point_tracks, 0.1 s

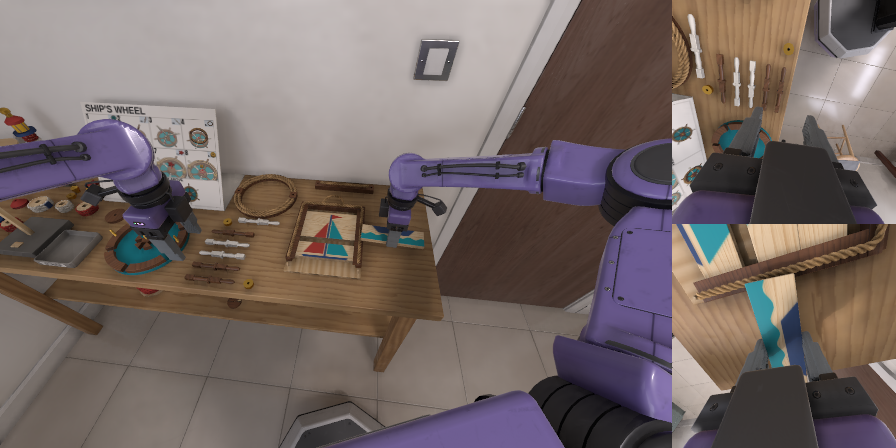R 153 29 694, 0 66 75, 18 -74 65, 49. L -308 35 518, 0 66 75, -11 75 -66, 59. Base. Camera 594, 0 -66 -75
0: (399.6, 201.6, 0.604)
1: (390.9, 243.6, 0.672)
2: (391.8, 224.1, 0.716)
10: (151.8, 196.3, 0.428)
11: (173.3, 256.2, 0.492)
12: (192.8, 225.5, 0.544)
base: (0.000, 0.000, 0.000)

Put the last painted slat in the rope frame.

0: (386.4, 206.9, 0.584)
1: (379.1, 248.0, 0.655)
2: (380.3, 230.6, 0.693)
10: (151.6, 196.3, 0.428)
11: (173.2, 256.1, 0.492)
12: (192.7, 225.4, 0.544)
